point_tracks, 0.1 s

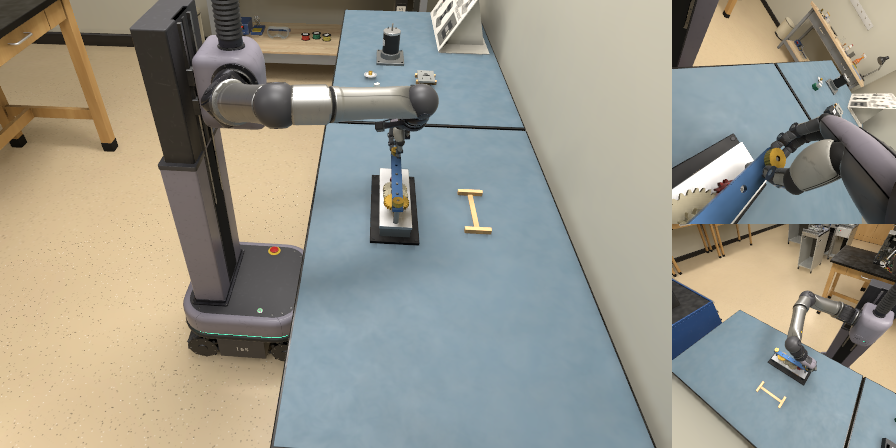R 146 -178 1206, -1 76 65, -14 -65 75, 18, tips 13 24 104, 21 54 106, 5 54 105, -8 36 47. Base. Camera 770, 0 -75 -66
0: (400.4, 103.7, 1.127)
1: (397.6, 153.4, 1.192)
2: (394.0, 145.0, 1.220)
3: (0.013, 0.024, 0.104)
4: (0.021, 0.054, 0.106)
5: (0.005, 0.054, 0.105)
6: (-0.008, 0.036, 0.047)
base: (0.000, 0.000, 0.000)

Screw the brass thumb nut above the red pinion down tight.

0: (400.2, 103.7, 1.127)
1: (394.4, 151.3, 1.198)
2: (397.0, 146.4, 1.214)
3: (0.015, 0.036, 0.101)
4: (0.019, 0.047, 0.103)
5: (0.005, 0.049, 0.103)
